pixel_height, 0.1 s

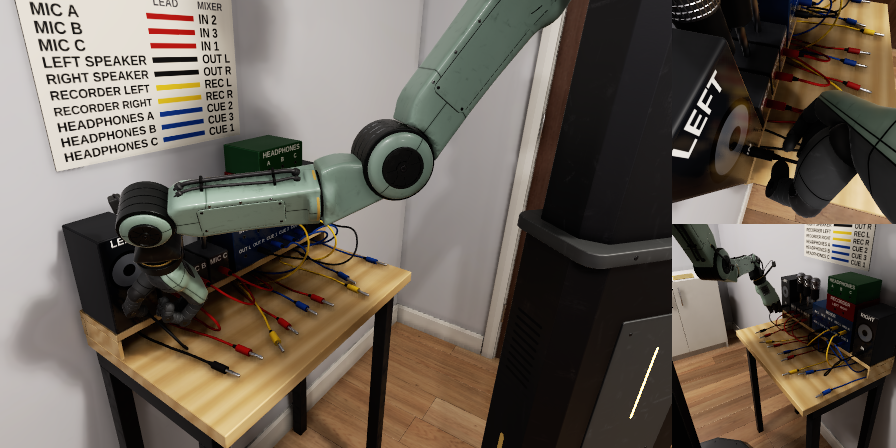R -315 450 628, -57 82 -1, 60 42 68, 7, tips 24 37 129, 24 74 131, 8 52 89, -13 48 80. Base. Camera 539, 1 39 92, 100 -2 0

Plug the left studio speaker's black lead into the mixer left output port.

R158312101499496499498t497502500i500500500m500500500r500500500 B500500500
